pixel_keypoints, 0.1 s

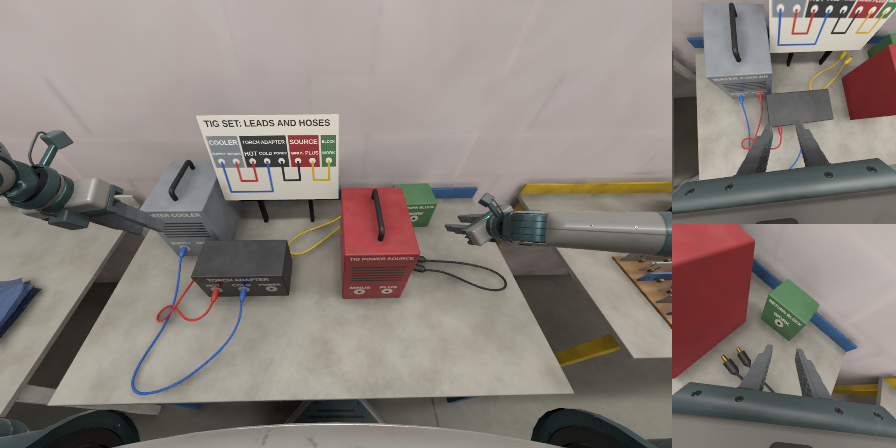R 384 -3 801, -15 -4 99, 84 -54 11, 42. L -417 7 553, 16 32 93, 98 -13 -12, 42. Base. Head 0 50. Camera 1649, 0 -64 -77

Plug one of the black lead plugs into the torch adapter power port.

R645514526607522509618504522 L253472500 B500500500
